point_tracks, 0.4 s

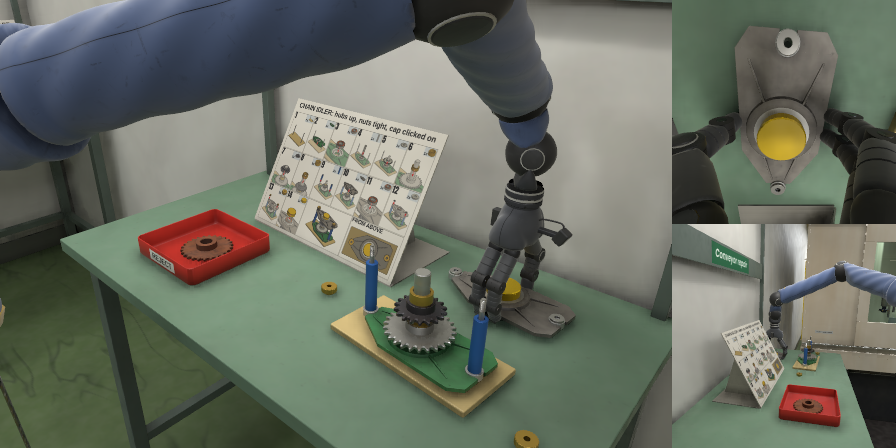R 305 126 978, 0 90 43, -74 29 -61, 105, tips 0 -67 177, 15 61 178, -15 61 178. Base. Camera 562, 0 -90 -44
0: (516.5, 233.2, 0.927)
1: (525.6, 281.4, 1.016)
2: (486.4, 307.1, 0.940)
3: (0.000, -0.067, 0.177)
4: (0.015, 0.061, 0.178)
5: (-0.015, 0.061, 0.178)
base: (0.000, 0.000, 0.000)

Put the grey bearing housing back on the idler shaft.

0: (518.5, 220.0, 0.915)
1: (525.1, 271.3, 0.999)
2: (491.1, 293.1, 0.934)
3: (0.000, -0.030, 0.174)
4: (0.015, 0.029, 0.175)
5: (-0.015, 0.028, 0.175)
